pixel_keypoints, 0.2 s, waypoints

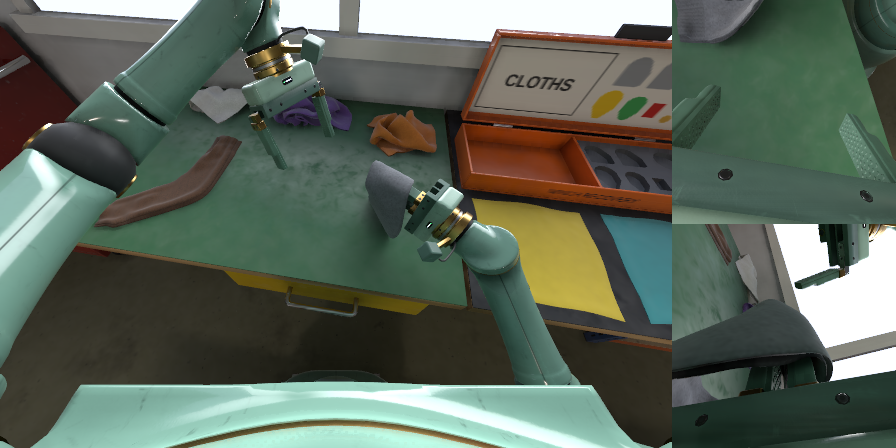R 97 -77 458, -74 -60 29, 7 -50 -86, 7. L -56 -144 446, 31 73 60, -68 61 -40, 109. Base. Head 0 57. Camera 1280, 0 -54 -84

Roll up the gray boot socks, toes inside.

R604491501546442491551429514 L440274500 B500500500 E501500
